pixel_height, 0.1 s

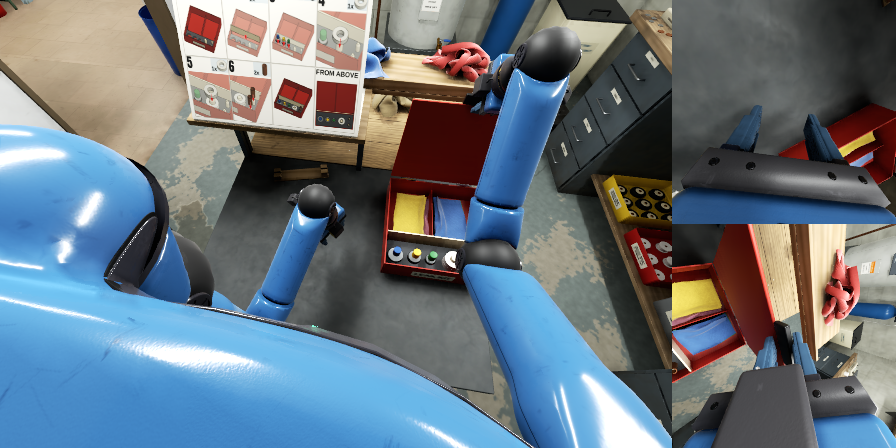R 321 396 541, 10 77 63, 12 -64 76, 26. L -14 683 369, 12 97 22, 67 -24 70, 60. Base. Head 26 60. Camera 800, 0 87 50, 100 0 0

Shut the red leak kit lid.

R480110400502500500499 L330230117 B500500500 E499500
